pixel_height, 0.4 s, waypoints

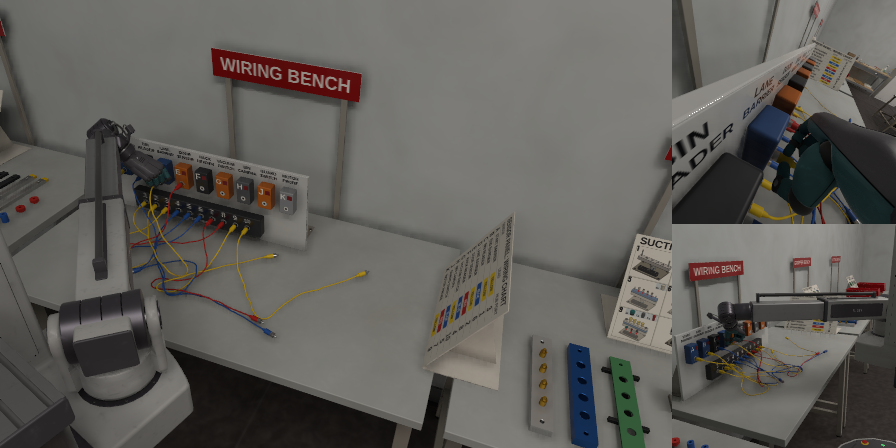R -515 881 1401, 10 96 28, 95 0 -32, 0, tips 16 36 104, 19 57 102, 7 32 70, -8 29 64, -17 30 57. Base. Camera 1047, 4 58 81, 100 -6 0

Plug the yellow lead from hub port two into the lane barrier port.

R158183164500500500500t505517490i504484489m500500500r500500499l501500501 B500500500
